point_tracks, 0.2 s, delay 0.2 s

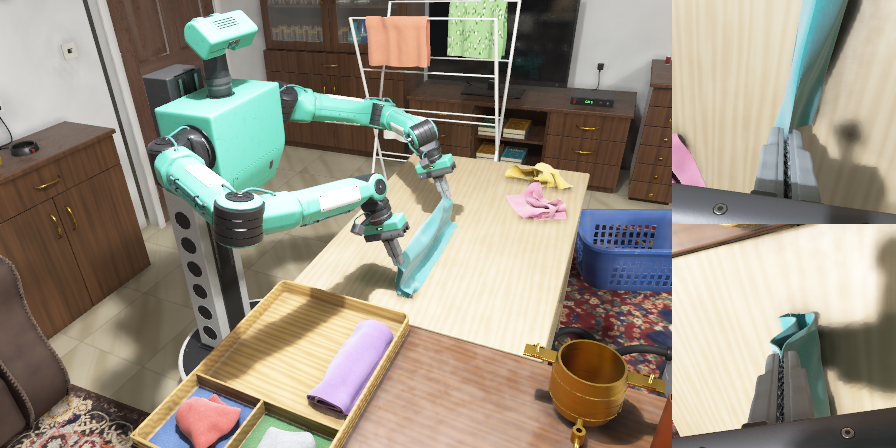R 161 93 1365, 39 87 31, -79 15 59, 2. L 344 -92 1655, 40 86 31, -79 15 59, 2. Base. Camera 1668, -7 -86 -51
0: (380.3, 218.6, 1.329)
1: (401.0, 258.5, 1.359)
2: (393.5, 259.5, 1.372)
10: (431.7, 159.2, 1.618)
11: (441.7, 194.3, 1.662)
12: (448.2, 193.0, 1.649)
base: (0.000, 0.000, 0.000)

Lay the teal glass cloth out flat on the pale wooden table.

0: (368.3, 226.2, 1.358)
1: (392.4, 264.2, 1.380)
2: (386.2, 265.6, 1.393)
10: (420.6, 166.7, 1.648)
11: (434.6, 200.4, 1.683)
12: (440.1, 198.7, 1.671)
